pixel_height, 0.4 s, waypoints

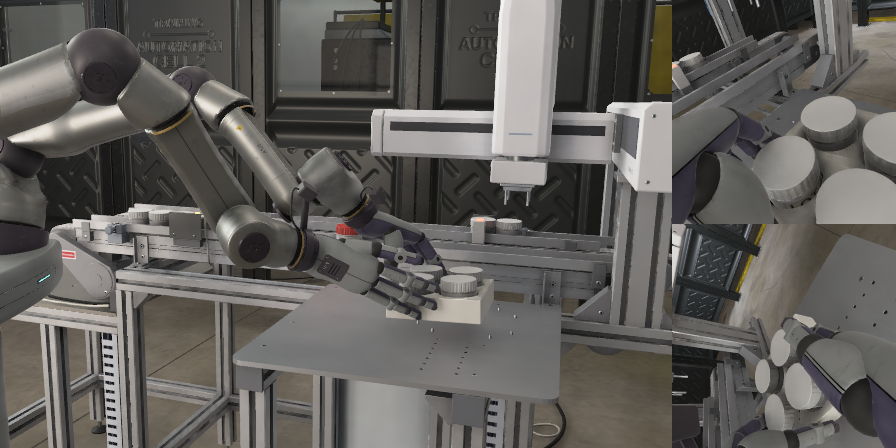R 82 234 1065, 51 -4 86, 73 55 -40, 34, tips 61 114 81, 33 159 106, 5 171 110, -22 161 105. L 140 316 1121, 25 94 -25, -76 3 -65, 96, tips 7 -3 138, 29 -123 134, 6 -108 137, -16 -100 134. Camera 378, 0 18 98, 100 -1 0

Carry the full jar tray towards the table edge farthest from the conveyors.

R361247151510492499485i500500500m500469526r503471524 L391301060500505502485t509497501i498518506m500517499r500500500
